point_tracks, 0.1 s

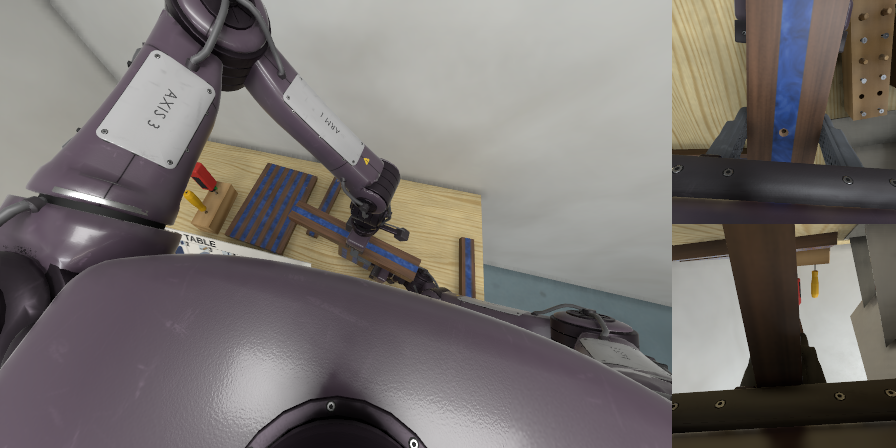R 63 81 711, -87 -44 21, -48 79 -38, 22. L 71 55 648, 0 43 90, -48 79 -38, 64. Base. Camera 788, 0 -43 -90
0: (389.9, 266.5, 0.687)
1: (357.9, 243.0, 0.719)
2: (352.0, 254.0, 0.704)
10: (364.2, 224.3, 0.540)
11: (353.0, 254.3, 0.633)
12: (365.7, 230.5, 0.664)
base: (0.000, 0.000, 0.000)

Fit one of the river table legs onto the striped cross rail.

0: (389.8, 266.5, 0.687)
1: (356.2, 245.9, 0.716)
2: (353.4, 251.1, 0.708)
10: (363.8, 224.5, 0.543)
11: (351.2, 257.6, 0.631)
12: (367.2, 227.6, 0.671)
